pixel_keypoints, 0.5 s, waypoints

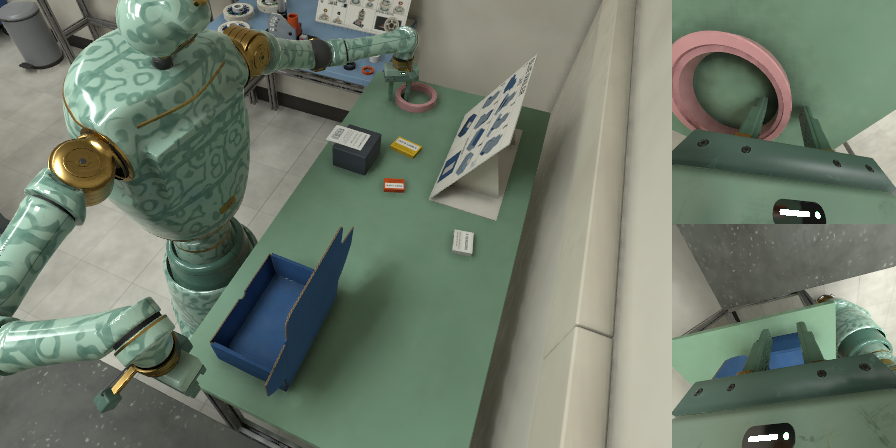R -261 273 749, 1 63 78, -90 -33 27, 36. L 218 -446 1540, 0 62 78, -100 3 -2, 45. Base. Camera 1726, -1 -62 -78

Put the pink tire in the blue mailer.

R324696500 L565263500554309500569308500 B500500500
